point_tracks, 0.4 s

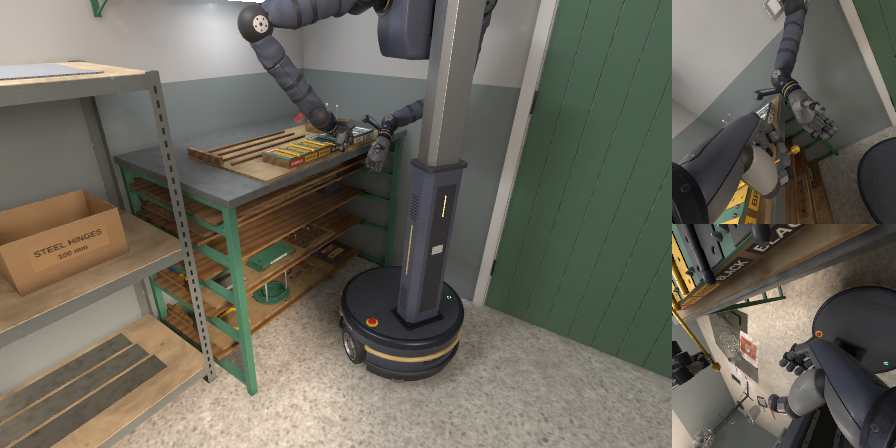R 140 -242 1432, -13 48 -87, -40 77 49, 45, tips 15 17 124, 21 77 125, 4 77 125, -12 78 122, -27 80 109. L 39 -275 1385, 15 68 71, -48 68 -55, 0, tips 18 -37 106, 19 -50 108, 7 -45 63, -10 -43 56, -22 -42 51. Base. Camera 1314, 1 -89 -46
0: (373.4, 149.0, 1.536)
1: (375.9, 151.4, 1.416)
2: (368.2, 166.2, 1.448)
3: (0.015, 0.017, 0.124)
4: (0.021, 0.077, 0.125)
5: (0.004, 0.077, 0.125)
6: (-0.012, 0.078, 0.122)
7: (-0.027, 0.080, 0.109)
10: (341.1, 118.8, 1.299)
11: (344.3, 149.3, 1.380)
12: (346.8, 146.1, 1.391)
13: (0.018, -0.037, 0.106)
14: (0.019, -0.050, 0.108)
15: (0.007, -0.045, 0.063)
16: (-0.010, -0.043, 0.056)
17: (-0.022, -0.042, 0.051)
base: (0.000, 0.000, 0.000)

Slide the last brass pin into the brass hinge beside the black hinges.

3: (0.015, 0.016, 0.124)
4: (0.021, 0.078, 0.126)
5: (0.004, 0.076, 0.125)
6: (-0.012, 0.077, 0.122)
10: (339.3, 121.6, 1.308)
11: (342.6, 151.9, 1.387)
12: (345.2, 148.9, 1.398)
13: (0.019, -0.044, 0.104)
14: (0.022, -0.041, 0.099)
17: (-0.021, -0.042, 0.051)
